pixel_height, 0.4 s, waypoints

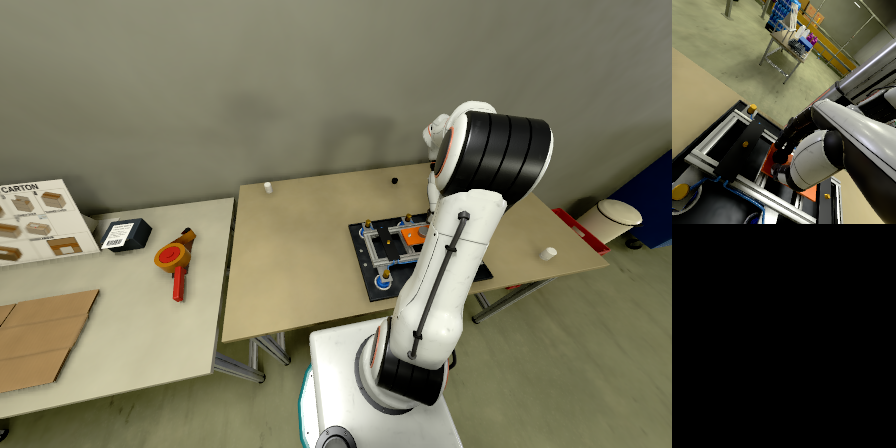R 346 588 470, 0 100 0, 20 0 -98, 27, tips 21 42 177, 34 90 178, 9 91 178, -14 58 84, -31 59 75. Base. Camera 726, 0 78 63, 100 0 0

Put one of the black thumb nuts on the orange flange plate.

R438225138500411499508t500497500i500503500m500502500r500500509l501497508 B500500500
